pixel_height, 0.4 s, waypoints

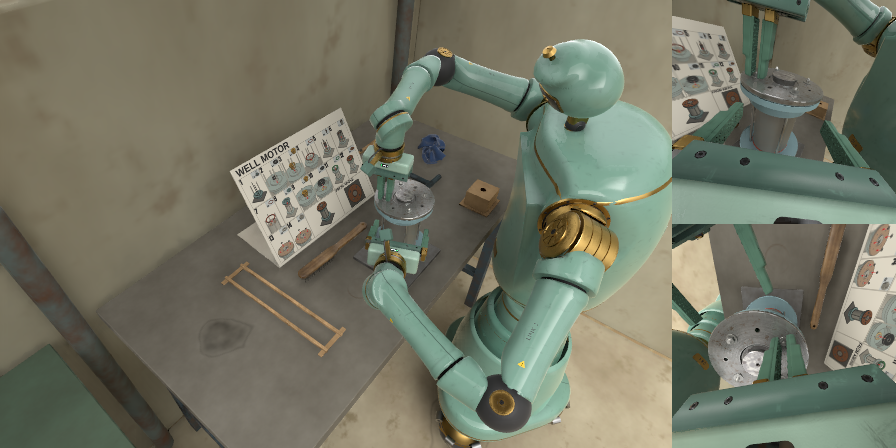R 113 716 825, 0 100 0, -92 0 40, 9. L 146 753 737, 27 14 95, 96 0 -27, 108. Base. Camera 952, -1 70 71, 100 1 0

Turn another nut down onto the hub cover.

R384193236500593500498 L400229199 B500500500
